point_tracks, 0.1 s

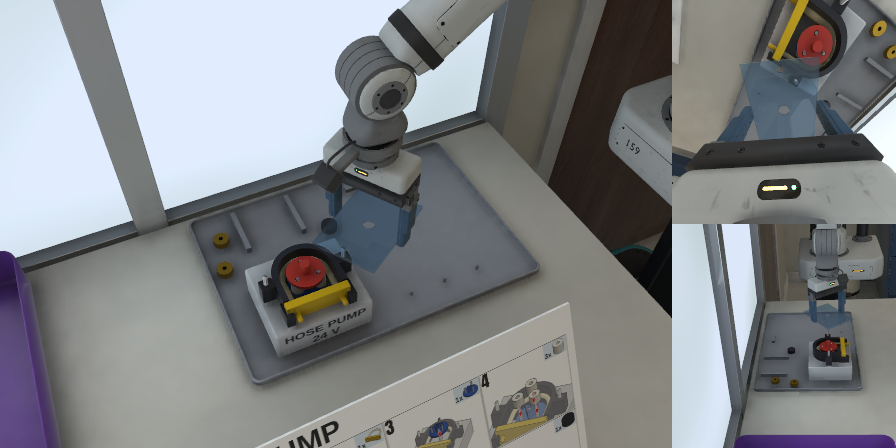R 43 -5 874, 1 67 74, -85 -39 36, 92. Camera 794, -1 -66 -75
0: (371.0, 150.5, 0.784)
1: (405.8, 236.1, 0.854)
2: (331.7, 203.2, 0.894)

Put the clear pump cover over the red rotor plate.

0: (322.0, 161.8, 0.763)
1: (349.4, 254.8, 0.826)
2: (301.2, 207.4, 0.880)
